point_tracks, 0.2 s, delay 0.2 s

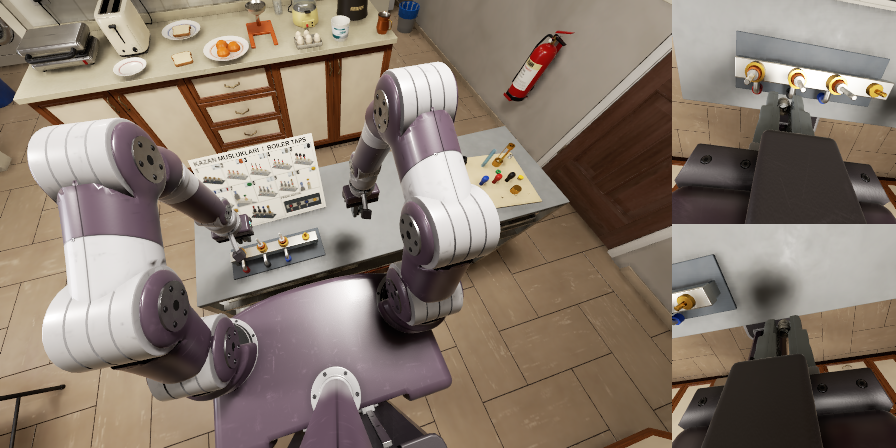R 70 -42 796, 0 46 89, 96 -24 13, 15. L -279 42 755, -5 30 95, 97 -23 12, 15. Base. Camera 1714, 0 -46 -89
0: (360.3, 188.0, 0.690)
1: (351.7, 211.3, 0.794)
2: (362.1, 208.7, 0.799)
10: (228.6, 225.0, 0.641)
11: (248.6, 235.4, 0.757)
12: (237.1, 238.1, 0.753)
base: (0.000, 0.000, 0.000)

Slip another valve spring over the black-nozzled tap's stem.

0: (360.8, 188.1, 0.690)
1: (352.4, 211.3, 0.794)
2: (362.0, 209.0, 0.798)
10: (228.8, 225.1, 0.640)
11: (248.3, 235.6, 0.756)
12: (237.7, 238.1, 0.752)
base: (0.000, 0.037, -0.002)
